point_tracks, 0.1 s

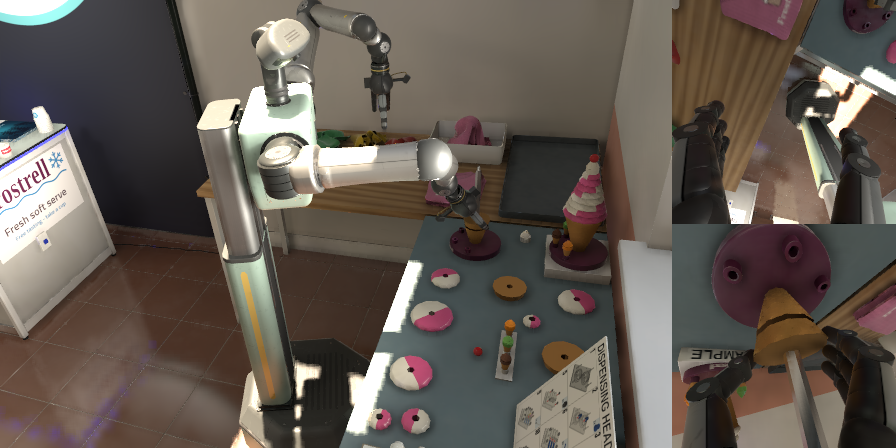R 453 -17 1775, 60 44 67, -33 -63 70, 73, tips 0 -38 144, 23 50 147, 0 52 147, -23 53 147. L 155 -362 1863, 9 83 55, 0 55 -83, 126, tips 0 76 145, 23 -74 147, 0 -74 147, -23 -74 147. Base. Camera 1902, -10 -83 -55
0: (460.7, 200.0, 1.694)
1: (485.2, 226.9, 1.742)
2: (470.4, 208.6, 1.807)
3: (0.000, -0.038, 0.144)
4: (0.023, 0.050, 0.147)
5: (0.000, 0.052, 0.147)
6: (-0.023, 0.053, 0.147)
10: (379.8, 79.4, 1.796)
11: (383.2, 123.2, 1.802)
12: (380.0, 106.0, 1.923)
13: (0.000, 0.076, 0.145)
14: (0.023, -0.074, 0.147)
15: (0.000, -0.074, 0.147)
16: (-0.023, -0.074, 0.147)
base: (0.000, 0.000, 0.000)

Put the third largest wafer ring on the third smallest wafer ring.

0: (460.9, 201.3, 1.696)
1: (484.3, 226.5, 1.749)
2: (471.8, 211.1, 1.804)
3: (0.000, -0.020, 0.141)
4: (0.023, 0.025, 0.145)
10: (379.9, 79.4, 1.797)
11: (383.3, 123.2, 1.802)
12: (380.1, 106.1, 1.924)
